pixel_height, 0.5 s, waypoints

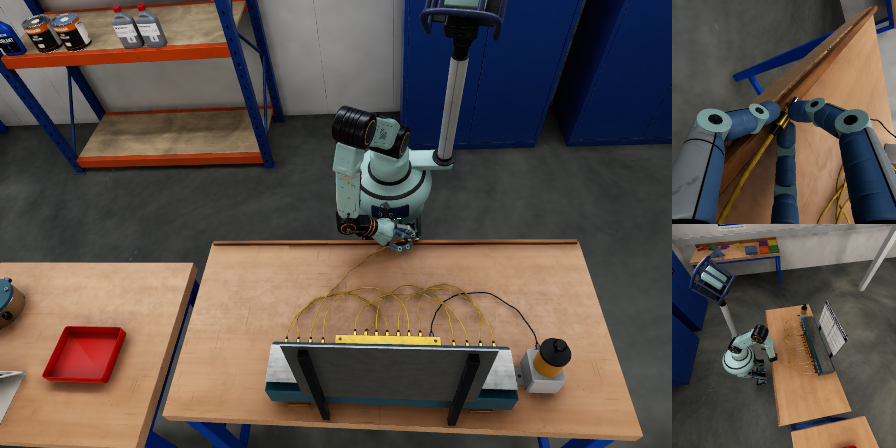R 135 1283 944, 83 56 4, 32 -41 -85, 10, tips 0 -13 145, 11 7 145, -11 9 146. Base. Camera 1310, -8 78 62, 100 10 0

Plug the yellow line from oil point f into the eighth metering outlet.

R408237040500501500490t500504498i494496498m503494498
